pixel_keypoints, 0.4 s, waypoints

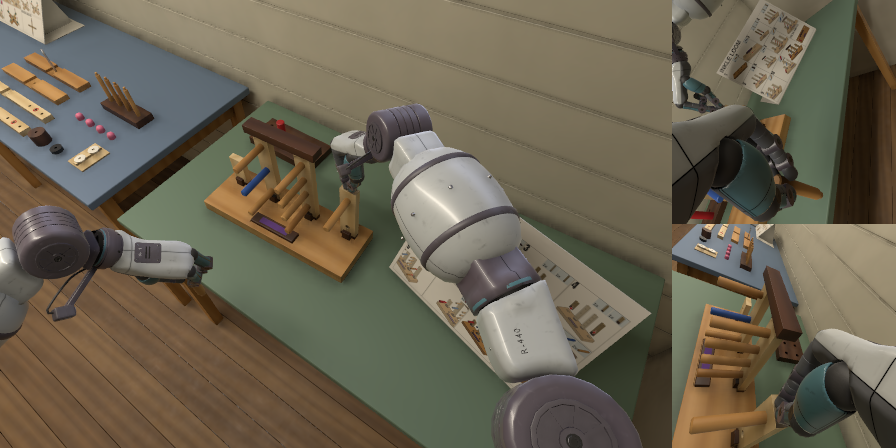R 30 -89 841, 1 59 81, -46 -71 53, 0, tips 19 51 153, 25 63 155, 9 56 78. L -298 104 759, -3 33 94, -99 13 -7, 6, tips 21 -44 152, 34 -67 154, 9 -73 154. Base. Camera 1637, -3 -59 -81

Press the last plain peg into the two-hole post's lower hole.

R514385526517449523512440523t505527489i505473487m500500500 L328553505346577504356574504t500490497i499504498m500508497 B500500500
